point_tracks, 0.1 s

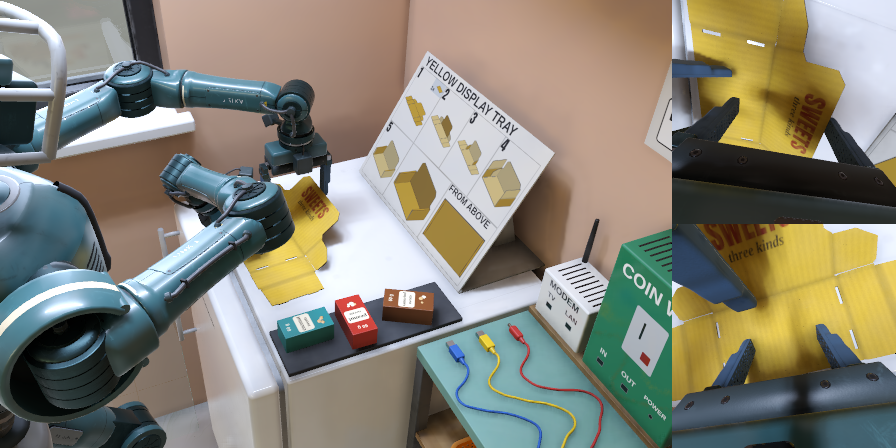R -161 19 1371, 52 50 69, 39 58 -72, 80. L -79 -58 1387, -3 78 62, 91 -24 35, 110. Base. Camera 893, 1 -78 -63
0: (213.4, 200.7, 1.288)
1: (245.2, 218.0, 1.407)
2: (260.6, 248.3, 1.335)
10: (294.9, 141.9, 1.313)
11: (324.9, 186.4, 1.410)
12: (264.2, 201.2, 1.364)
base: (0.000, 0.000, 0.000)

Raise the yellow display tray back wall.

0: (215.2, 202.6, 1.291)
1: (246.8, 219.6, 1.410)
2: (262.2, 249.9, 1.339)
10: (286.7, 139.5, 1.301)
11: (316.3, 185.5, 1.398)
12: (254.7, 199.0, 1.351)
